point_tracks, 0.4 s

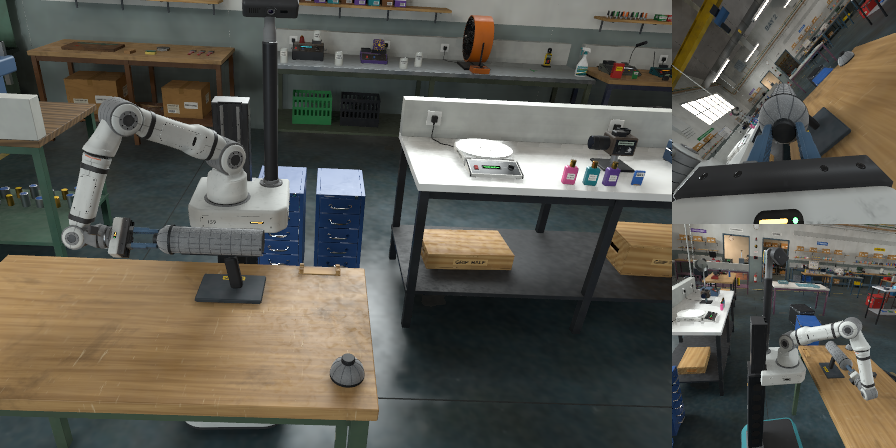R -535 44 1521, 100 4 3, -3 95 -32, 32. Base. Camera 948, 5 -88 -47
0: (112.5, 236.3, 1.518)
1: (154.8, 229.5, 1.530)
2: (152.3, 246.5, 1.513)
base: (0.000, 0.000, 0.000)

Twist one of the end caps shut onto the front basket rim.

0: (113.0, 236.4, 1.518)
1: (154.4, 234.7, 1.523)
2: (153.6, 241.4, 1.518)
